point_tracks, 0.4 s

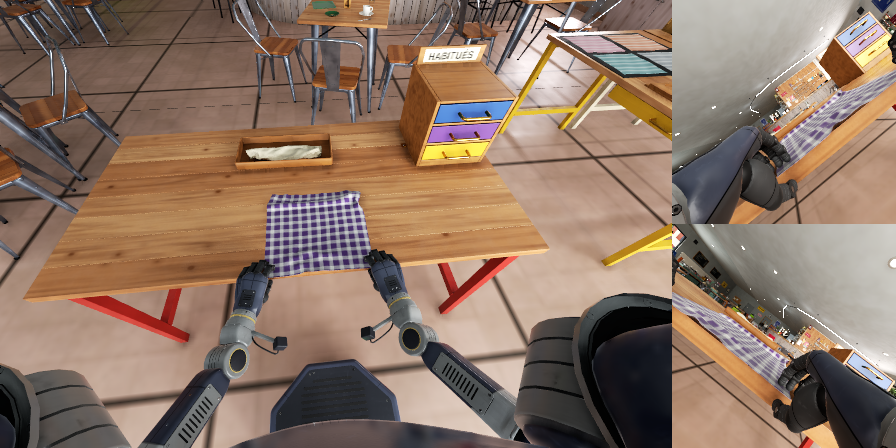R 100 126 727, -20 -10 97, -22 -96 -14, 22, tips 16 34 123, 21 70 125, 4 71 125, -13 67 121, -27 68 110. L -188 149 709, 7 -13 99, -8 99 13, 26, tips 15 -28 124, 21 -70 126, 4 -70 126, -13 -66 122, -28 -68 109. Base. Head -6 54. Camera 661, 0 -58 -81
0: (385.8, 279.4, 0.610)
1: (370.8, 272.9, 0.730)
2: (367.9, 259.5, 0.724)
3: (0.016, 0.034, 0.123)
4: (0.021, 0.070, 0.125)
5: (0.004, 0.071, 0.125)
6: (-0.013, 0.067, 0.121)
7: (-0.027, 0.068, 0.110)
10: (251.8, 292.7, 0.590)
11: (268.4, 283.4, 0.712)
12: (269.1, 267.7, 0.706)
13: (0.015, -0.028, 0.124)
14: (0.021, -0.070, 0.126)
15: (0.004, -0.070, 0.126)
16: (-0.013, -0.066, 0.122)
17: (-0.028, -0.068, 0.109)
base: (0.000, 0.000, 0.000)
head: (-0.098, 0.949)

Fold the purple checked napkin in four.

0: (386.6, 284.3, 0.608)
1: (370.4, 273.4, 0.727)
2: (368.1, 261.6, 0.719)
3: (0.015, 0.033, 0.124)
4: (0.021, 0.061, 0.126)
5: (0.004, 0.066, 0.126)
6: (-0.013, 0.061, 0.121)
7: (-0.027, 0.063, 0.110)
10: (251.8, 297.2, 0.589)
11: (268.8, 282.5, 0.710)
12: (269.1, 270.9, 0.703)
13: (0.015, -0.033, 0.124)
14: (0.021, -0.061, 0.126)
15: (0.004, -0.062, 0.125)
16: (-0.013, -0.061, 0.122)
17: (-0.028, -0.063, 0.109)
